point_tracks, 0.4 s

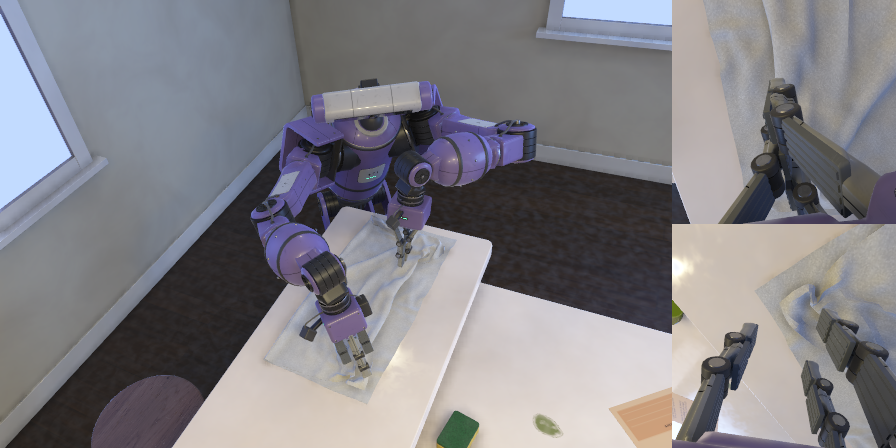R 52 294 1218, 31 80 51, -27 -44 86, 51. L 176 77 1432, -1 82 57, -92 -23 32, 0. Camera 1111, -10 -74 -66
0: (342.2, 318.9, 1.157)
1: (364.2, 369.3, 1.188)
2: (354.1, 348.2, 1.248)
10: (407.8, 214.1, 1.364)
11: (400.3, 252.3, 1.435)
12: (407.8, 254.2, 1.428)

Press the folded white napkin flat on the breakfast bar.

0: (346.8, 322.1, 1.156)
1: (368.8, 373.0, 1.184)
2: (358.5, 352.3, 1.245)
10: (389.2, 226.9, 1.354)
11: (374.9, 267.7, 1.409)
12: (381.7, 270.9, 1.400)
